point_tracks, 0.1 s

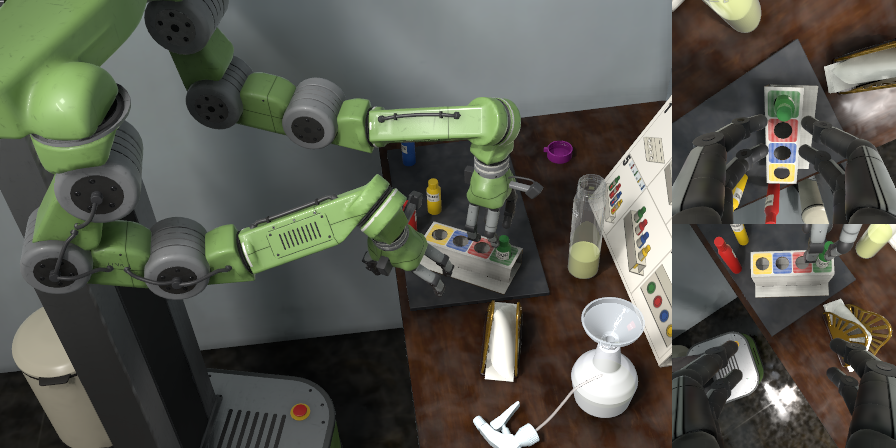R 128 79 1606, 28 42 86, 87 28 -42, 100, tips 18 -58 146, 18 58 146, -18 58 147, -18 -58 147. L 286 9 1736, 11 71 70, -49 65 -58, 36, tips 18 26 147, 18 -26 147, -18 -26 146, -18 25 146. Base. Camera 1358, -11 -71 -70
0: (394.3, 241.2, 1.503)
1: (379.2, 259.0, 1.631)
2: (442.4, 280.1, 1.581)
3: (0.018, -0.058, 0.146)
4: (0.018, 0.058, 0.146)
5: (-0.018, 0.058, 0.147)
6: (-0.018, -0.058, 0.147)
10: (490.6, 179.5, 1.652)
11: (484.6, 237.9, 1.719)
12: (496.4, 218.0, 1.752)
13: (0.018, 0.026, 0.147)
14: (0.018, -0.026, 0.147)
15: (-0.018, -0.026, 0.146)
16: (-0.018, 0.025, 0.146)
base: (0.000, 0.000, 0.000)

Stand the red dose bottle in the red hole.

0: (394.0, 241.0, 1.503)
1: (379.0, 258.9, 1.631)
2: (442.3, 280.0, 1.581)
10: (473.1, 167.4, 1.661)
11: (467.6, 225.9, 1.728)
12: (479.7, 206.5, 1.761)
16: (-0.018, 0.026, 0.146)
